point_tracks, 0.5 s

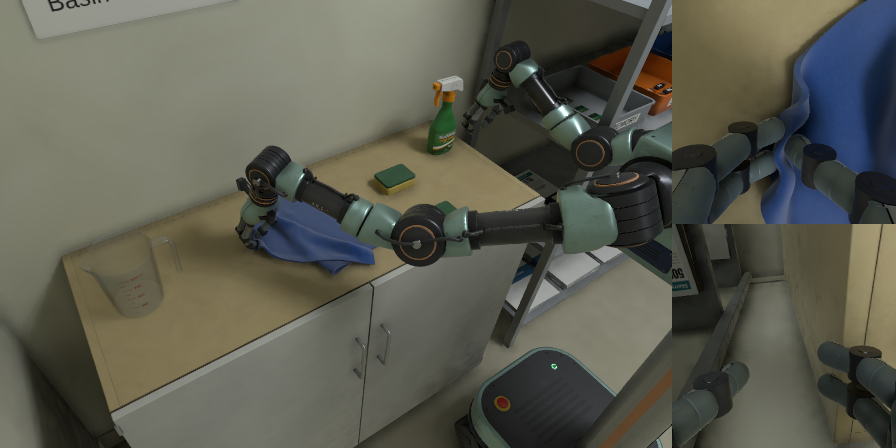R 420 -291 1452, -15 61 78, -86 31 -41, 43, tips 0 -31 145, 12 29 146, -12 29 146. L -187 29 1130, -25 58 78, 75 -39 53, 1, tips 0 9 147, 12 -8 148, -12 -11 147. Camera 1674, 1 -72 -69
0: (493.1, 91.7, 1.359)
1: (484.5, 122.5, 1.465)
2: (468.7, 127.3, 1.439)
3: (0.000, -0.031, 0.145)
4: (0.012, 0.029, 0.146)
5: (-0.012, 0.029, 0.146)
10: (260.7, 204.0, 1.037)
11: (257.9, 233.9, 1.136)
12: (250.2, 237.6, 1.125)
13: (0.000, 0.009, 0.147)
14: (0.012, -0.008, 0.148)
15: (-0.012, -0.011, 0.147)

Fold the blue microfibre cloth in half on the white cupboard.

0: (492.9, 91.8, 1.358)
1: (484.5, 122.5, 1.465)
2: (468.5, 127.4, 1.439)
3: (0.000, -0.032, 0.145)
4: (0.012, 0.030, 0.147)
5: (-0.012, 0.030, 0.147)
10: (263.1, 196.4, 1.030)
11: (259.8, 227.4, 1.128)
12: (252.6, 230.9, 1.117)
13: (0.000, -0.018, 0.131)
14: (0.012, 0.015, 0.136)
15: (-0.012, 0.009, 0.138)
